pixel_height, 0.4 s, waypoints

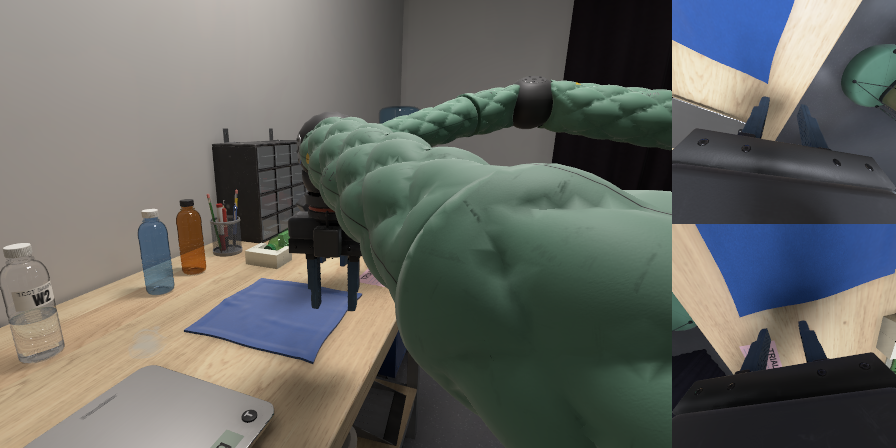R -10 268 740, -1 100 1, -91 -1 41, 40. L -5 230 466, 1 100 -1, 98 -1 -18, 40. Camera 336, 0 25 97, 100 1 0

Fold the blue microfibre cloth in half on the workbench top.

R347277047499496499500 L304326046501524501500
